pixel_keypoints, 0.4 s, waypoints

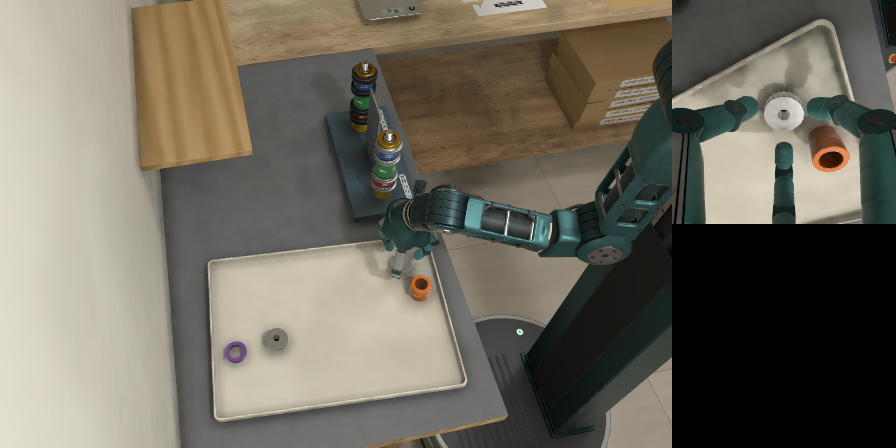R 133 66 1263, -1 56 83, 68 62 -41, 49, tips 0 -35 152, 28 16 152, -28 16 152. Base. Camera 1124, 2 -56 -83

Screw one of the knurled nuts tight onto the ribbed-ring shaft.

R570507515551538514577574513t500501500i500500500m500500500 B500500500
